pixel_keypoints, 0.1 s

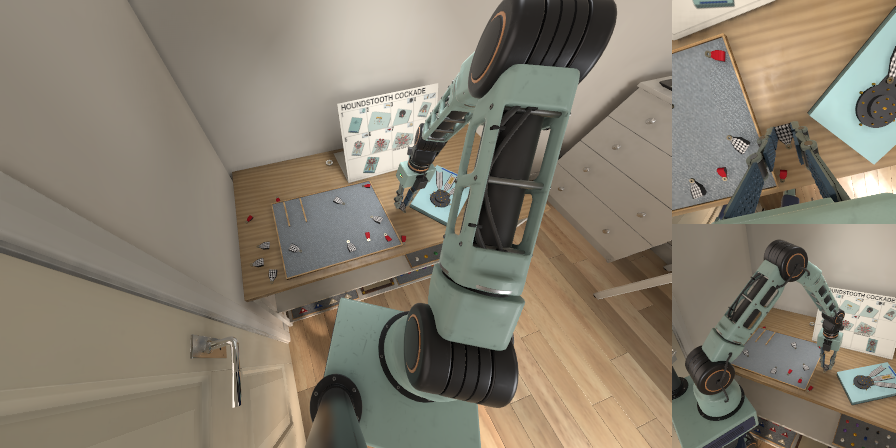R 246 -82 827, 0 51 86, 96 -24 15, 25. Base. Camera 731, 0 -52 -86

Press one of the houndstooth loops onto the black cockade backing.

R587416493573452496578450492 B500500500
